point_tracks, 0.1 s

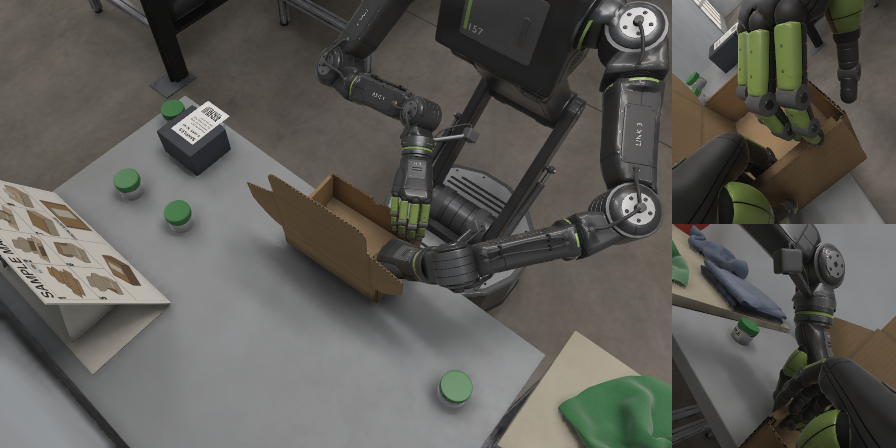R 162 5 1098, -3 84 55, -14 54 -83, 49, tips 15 15 124, 22 79 125, 4 79 125, -13 79 121, -27 81 109. L 126 100 1090, 2 52 85, 75 56 -36, 6, tips 16 -47 122, 21 -68 125, 4 -68 125, -12 -66 122, -27 -66 109. Base. Camera 1801, -2 -53 -85
0: (422.7, 172.4, 1.033)
1: (415.8, 216.3, 1.127)
2: (415.3, 234.7, 1.069)
3: (0.015, 0.015, 0.124)
4: (0.022, 0.079, 0.125)
5: (0.004, 0.079, 0.125)
6: (-0.013, 0.079, 0.121)
7: (-0.027, 0.081, 0.109)
10: (403.5, 243.5, 0.988)
11: (403.3, 276.9, 1.085)
12: (392.9, 269.1, 1.095)
13: (0.016, -0.047, 0.122)
14: (0.021, -0.068, 0.125)
15: (0.004, -0.068, 0.125)
16: (-0.012, -0.066, 0.122)
17: (-0.027, -0.066, 0.109)
base: (0.000, 0.000, 0.000)

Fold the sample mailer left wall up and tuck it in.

0: (422.1, 175.1, 1.042)
1: (415.3, 218.4, 1.136)
2: (414.8, 236.8, 1.079)
10: (403.5, 243.6, 0.988)
11: (402.1, 276.2, 1.087)
12: (394.1, 270.2, 1.094)
13: (0.015, -0.052, 0.120)
14: (0.021, -0.066, 0.125)
15: (0.004, -0.066, 0.125)
16: (-0.013, -0.066, 0.121)
